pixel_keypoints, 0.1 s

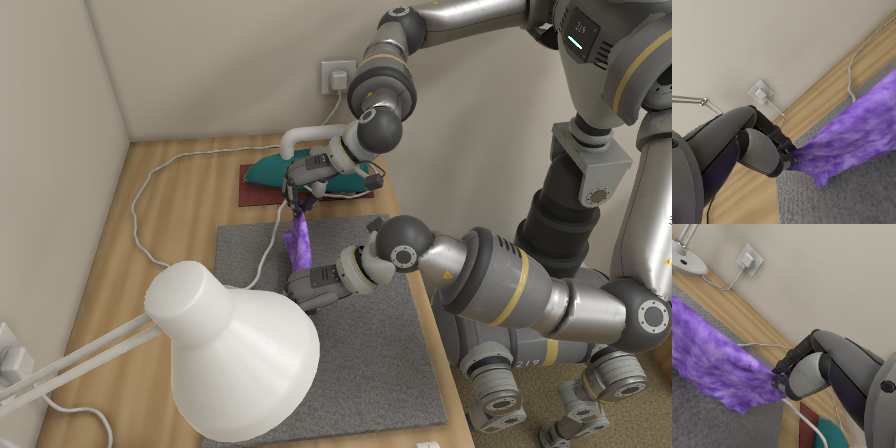R -69 -25 887, -27 72 64, -96 -12 -27, 0, tips 12 30 103, 18 39 105, 3 37 105, -11 38 102, -24 40 92. L -55 130 738, -27 72 64, 96 13 26, 0, tips 13 -28 104, 18 -39 104, 4 -36 105, -11 -38 102, -23 -40 92. Camera 1633, 1 -73 -69

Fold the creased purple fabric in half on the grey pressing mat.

R476395500t503521491i498486493m502494497r500500500l500500500 L482549500t502477490i498514493m500505497r500500500l500499500
